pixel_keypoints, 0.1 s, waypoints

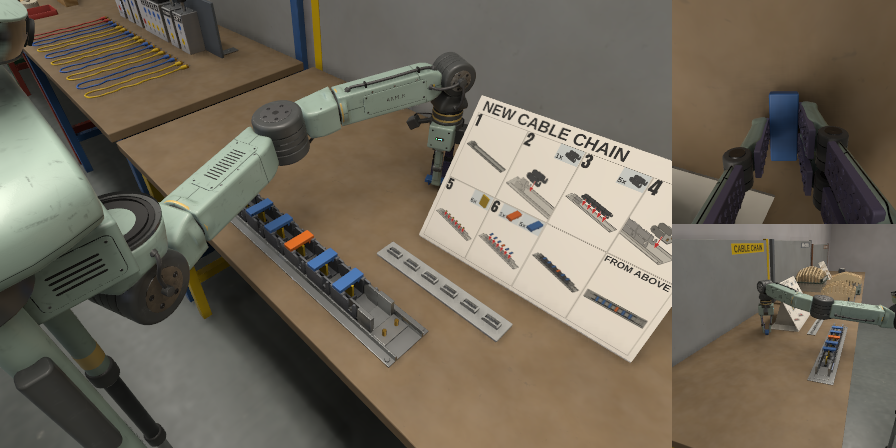R 243 -117 1025, 4 74 68, 43 -62 65, 22. Base. Camera 643, -4 -74 -67

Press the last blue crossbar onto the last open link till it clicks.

R607358499599428506602421492 B500500500
